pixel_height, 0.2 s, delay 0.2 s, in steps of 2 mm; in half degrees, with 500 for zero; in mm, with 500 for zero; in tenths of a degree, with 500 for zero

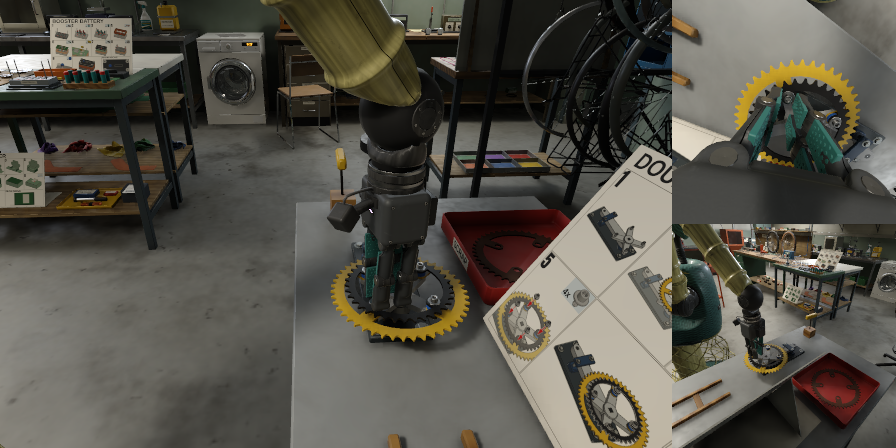R 68 344 451, 0 100 0, -28 0 96, 17. Base. Camera 1312, 0 48 87, 100 0 0

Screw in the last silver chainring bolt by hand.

R380283484500402500500 B500500500
